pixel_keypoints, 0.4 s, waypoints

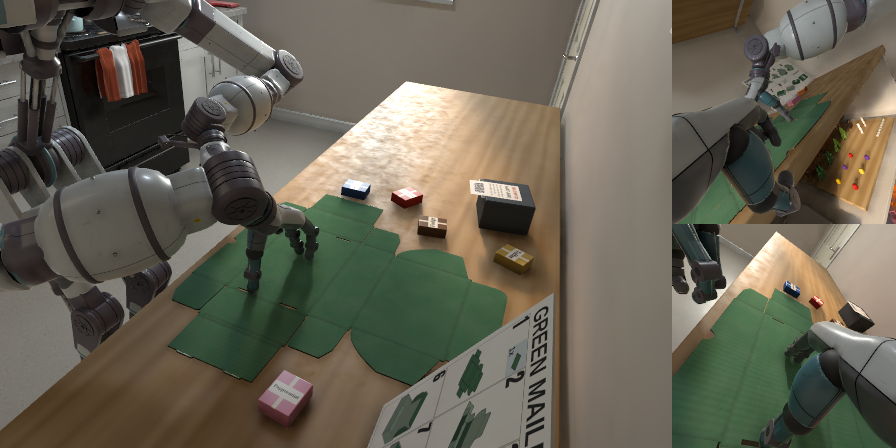R -107 79 902, -5 84 54, 59 -41 70, 119, tips 22 -10 152, 30 130 154, 6 130 154. L -239 -15 1023, 16 98 11, -44 -3 90, 27, tips 24 -26 133, 25 -91 135, 9 -54 93. Base. Camera 1416, 7 -85 -52

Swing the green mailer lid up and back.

R441484502418590504465540500t500501501i500500500m501497501 L378405500385488507392489493t564419472i509421491m497380546 B500500500
